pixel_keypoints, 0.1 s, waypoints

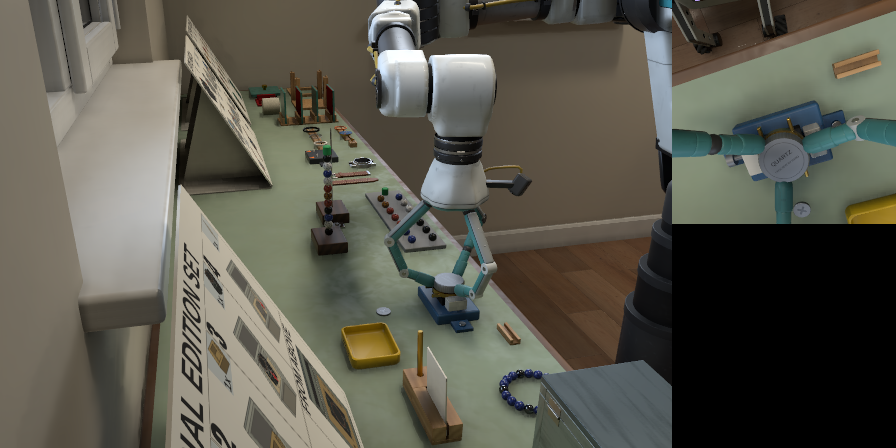R 154 104 888, 1 92 39, -59 32 -74, 35, tips 0 -24 166, 21 12 166, -21 12 166. Camera 1213, -2 -92 -40

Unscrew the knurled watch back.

R615492498612601496608623502t500514493i484490491m517490491
